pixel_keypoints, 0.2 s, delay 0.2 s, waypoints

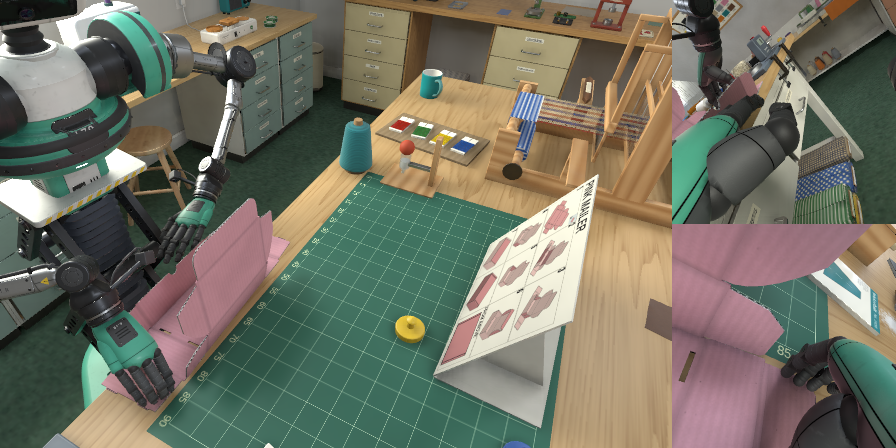R -332 266 790, -3 77 64, 76 43 -49, 77, tips 13 2 125, 21 94 125, 4 93 124, -12 95 121, -28 96 106. L -371 72 1089, -11 96 26, 19 -24 95, 45, tips 53 -88 74, 27 -144 97, 4 -153 102, -18 -145 98, -40 -122 87. Base. Camera 1615, 3 -77 -64

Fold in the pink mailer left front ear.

R300664513301699512332749510t502500500i500500500m500500501r500500500l500500500 L363463527367525529354538524t501500500i501501501m500500500r500500499l500499499 B500500500
